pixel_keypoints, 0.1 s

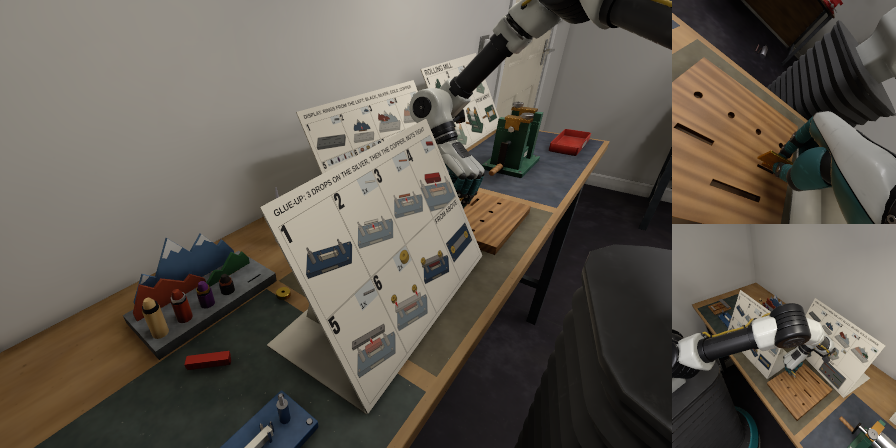R 277 -47 827, -5 89 45, 67 36 -65, 0, tips 15 41 124, 17 54 125, 6 44 64, -10 41 57, -22 41 51. Base. Camera 1345, -4 -85 -52

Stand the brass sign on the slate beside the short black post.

R636368483621446485629451484t501510496i502490496m500500499r499501500l500500500
